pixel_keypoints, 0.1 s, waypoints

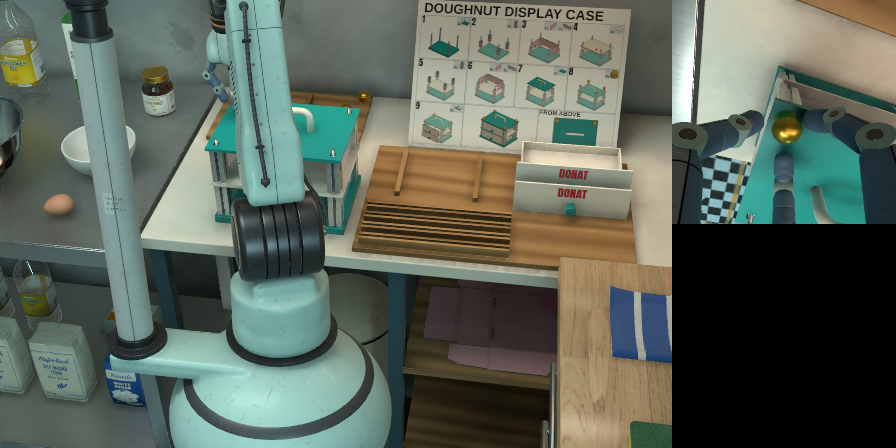R -189 -240 1789, 4 78 62, 91 22 -34, 38, tips 0 -27 146, 24 13 147, -24 13 147. Base. Camera 1088, -3 -79 -61

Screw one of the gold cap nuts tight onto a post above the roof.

R397225504390306502415312507t500500499i499500500m501500499 B500500500
